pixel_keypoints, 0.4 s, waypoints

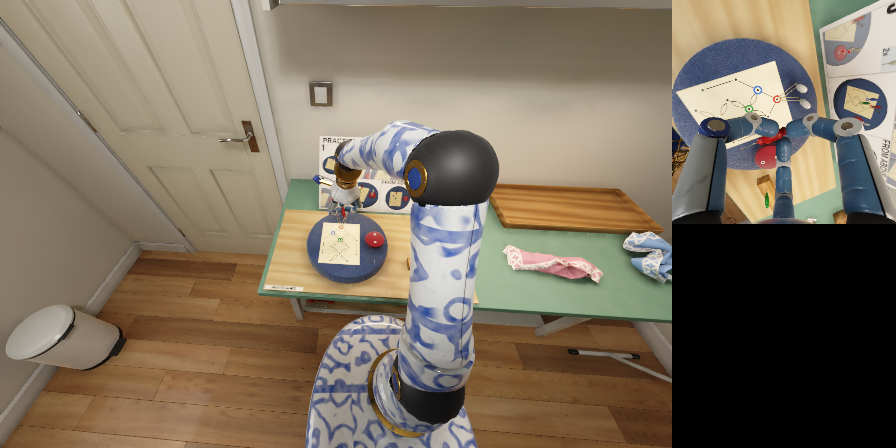R 23 -53 780, -4 45 89, 77 -56 32, 12, tips 0 -15 133, 10 5 132, -13 7 133. Base. Head 0 50. Camera 1540, 0 -64 -77

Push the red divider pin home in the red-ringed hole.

R509454492503478505508474499t500503498i498500499m503498498 B500500500 E499500
